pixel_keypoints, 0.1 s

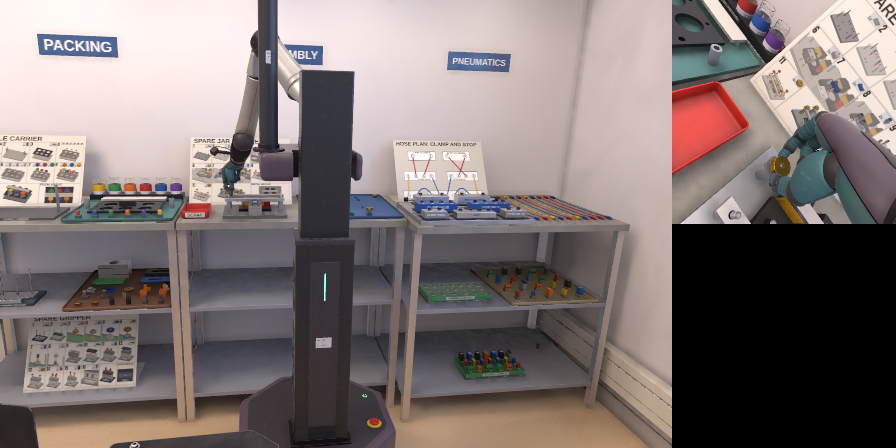R -416 -128 1976, -3 97 25, -54 -23 81, 9, tips 14 30 124, 15 64 125, 7 44 66, -10 40 58, -21 41 53. Base. Camera 472, 3 -97 -25

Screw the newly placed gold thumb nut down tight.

R392404500393451502393450498t504529489i505473489m500500498r500500499l500501498 B500500500
